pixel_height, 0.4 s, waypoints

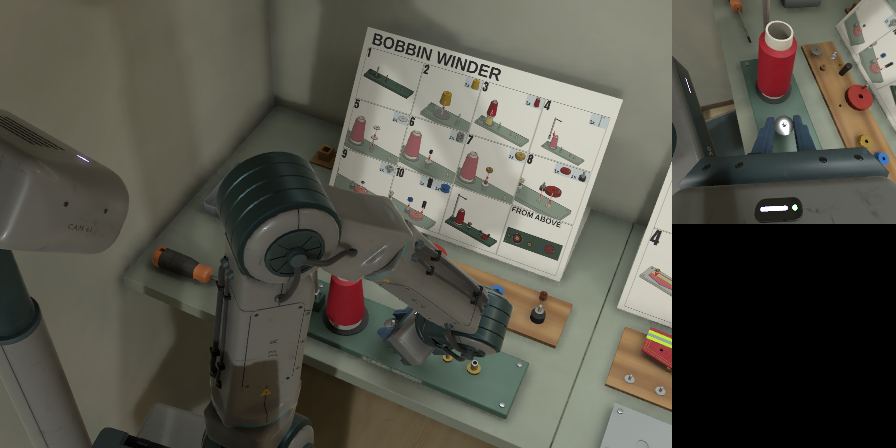R 91 986 756, -38 75 54, 64 -20 74, 26. Base. Camera 1046, 1 72 70, 100 -1 0

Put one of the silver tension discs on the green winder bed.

R393329049500500500491 B500500500
